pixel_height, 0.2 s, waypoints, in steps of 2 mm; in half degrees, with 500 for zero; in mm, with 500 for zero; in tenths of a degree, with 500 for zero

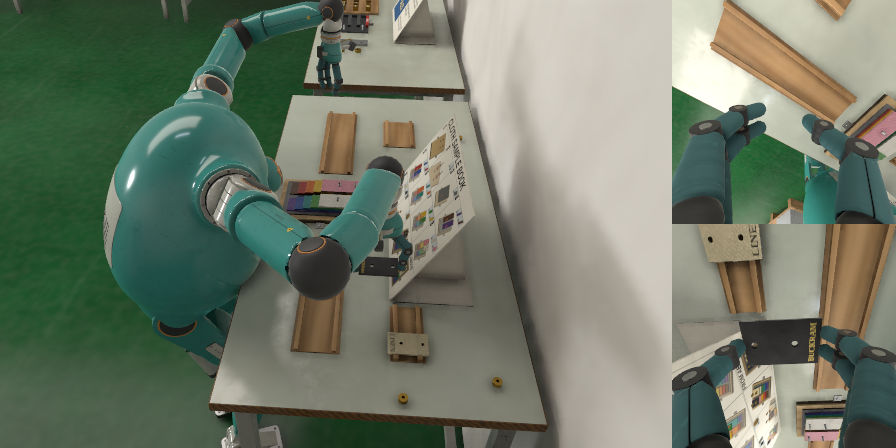R 98 839 875, 0 100 1, -100 0 7, 81, tips 0 -52 145, 12 46 147, -12 46 147. L -9 770 1578, 0 100 0, 45 0 -90, 40, tips 0 29 145, 12 -28 146, -12 -28 146. Base. Camera 1813, 1 64 77, 100 -1 0

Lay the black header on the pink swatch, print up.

R376250487499500501485t500508500i500494500m500494500 L329086522500500499499t500500500i500500500m500500500 B500500500
